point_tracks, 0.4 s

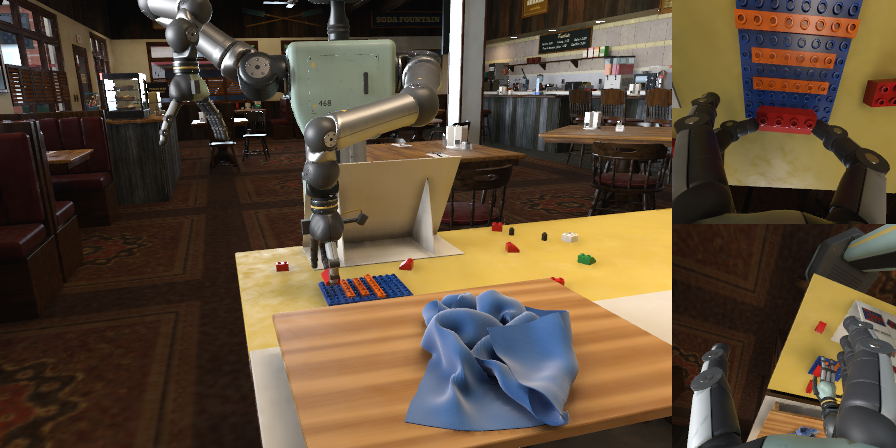R -353 -219 1236, 4 96 27, 80 -19 57, 126, tips 0 -75 145, 23 74 147, 0 74 147, -23 74 147. L -13 111 1121, 7 95 29, 20 27 -94, 57, tips 0 40 139, 23 -78 145, 0 -35 136, -23 -78 145. Base. Camera 450, -3 -96 -26
0: (187.2, 84.7, 1.204)
1: (163.3, 137.5, 1.195)
2: (220.2, 132.5, 1.277)
3: (0.000, -0.075, 0.145)
4: (0.023, 0.074, 0.147)
5: (0.000, 0.074, 0.147)
6: (-0.023, 0.074, 0.147)
10: (324.9, 221.4, 1.086)
11: (332.5, 278.8, 1.085)
12: (325.9, 266.3, 1.157)
13: (0.000, 0.040, 0.139)
14: (0.023, -0.078, 0.145)
15: (0.000, -0.035, 0.136)
16: (-0.023, -0.078, 0.145)
base: (0.000, 0.000, 0.000)

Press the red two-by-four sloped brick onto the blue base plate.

0: (187.3, 84.7, 1.204)
1: (163.4, 137.4, 1.195)
2: (220.2, 132.5, 1.278)
10: (324.2, 224.1, 1.086)
11: (331.4, 280.0, 1.093)
12: (326.0, 269.9, 1.151)
13: (0.000, 0.021, 0.133)
15: (0.000, -0.009, 0.126)
16: (-0.023, -0.079, 0.145)
